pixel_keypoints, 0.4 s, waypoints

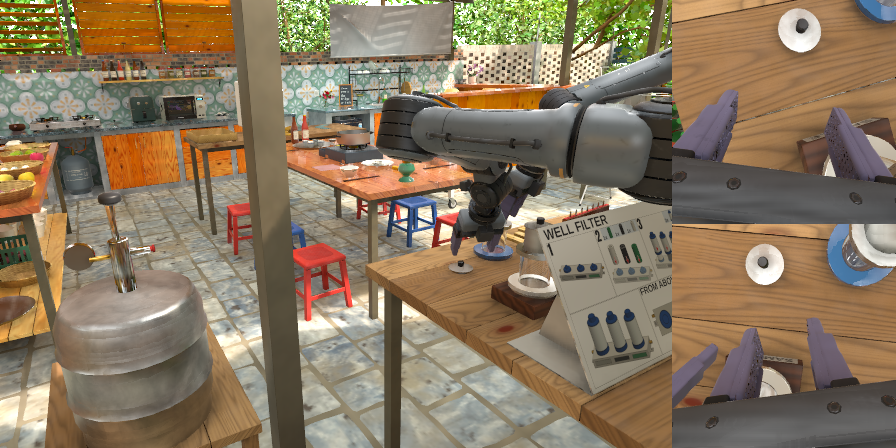R 443 -28 1210, -22 81 54, 72 -24 65, 42. L 336 56 1152, 4 64 77, 100 -9 2, 80. Base. Camera 1354, -3 -95 -32

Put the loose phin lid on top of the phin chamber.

R663462546638521543649512543 L637498473646555464607560453 B500500500
